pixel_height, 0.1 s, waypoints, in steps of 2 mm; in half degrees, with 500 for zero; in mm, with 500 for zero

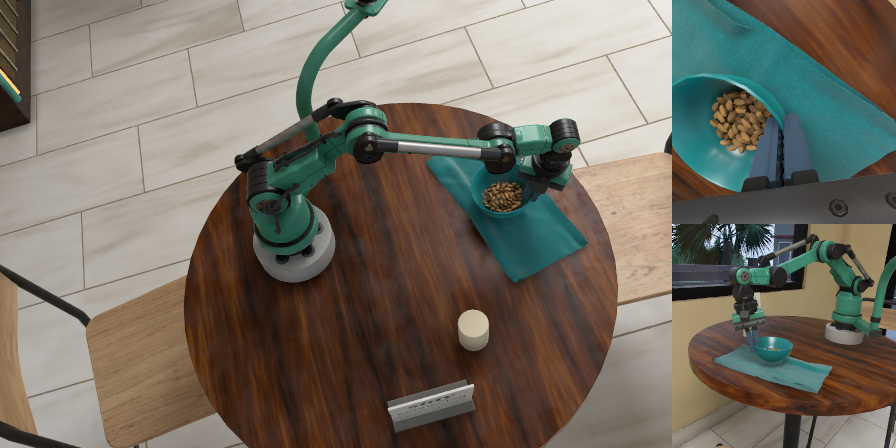R 152 1064 659, -19 98 8, 91 21 -36, 2. Camera 1866, -15 85 51, 98 17 0

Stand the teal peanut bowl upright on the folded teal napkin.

R531196394501500500498
